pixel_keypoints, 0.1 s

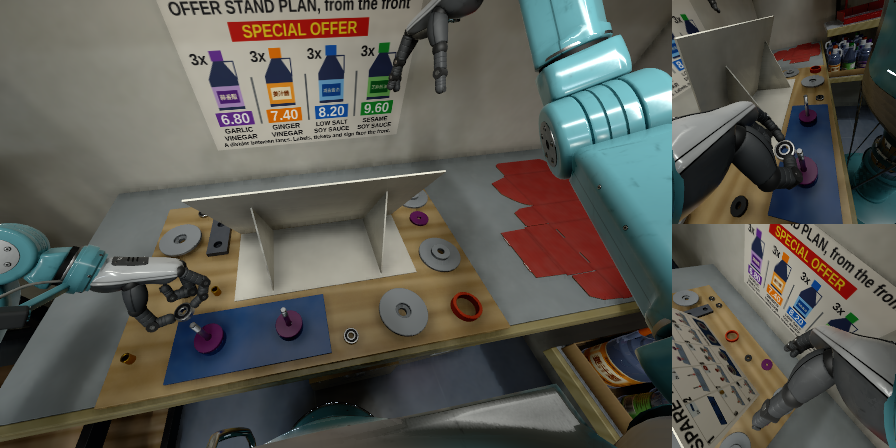R 142 -252 440, -10 88 47, -48 -46 75, 96, tips 15 -12 123, 21 106 124, 4 106 125. L -249 151 407, 29 85 44, -75 49 -44, 14, tips 18 -26 107, 17 -65 108, 6 -45 63. Base. Camera 526, 0 -66 -75

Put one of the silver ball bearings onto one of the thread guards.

R596161501t500500500 L309561473349654481362642466t499497498i501506497m500500500
